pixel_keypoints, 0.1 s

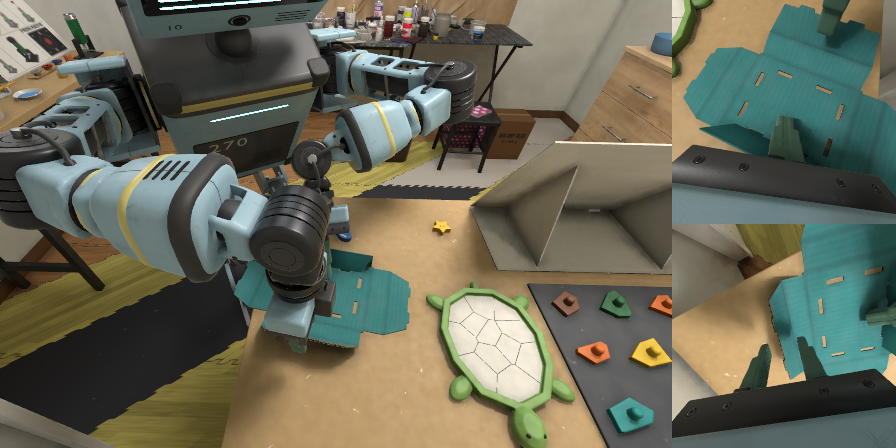R -48 157 460, -2 72 69, 21 -67 71, 38. L -19 90 592, 13 98 15, -99 12 7, 0. Base. Camera 1300, 2 -71 -70

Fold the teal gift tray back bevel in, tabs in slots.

R453619435455716450467657452 L480484510483576514495573513
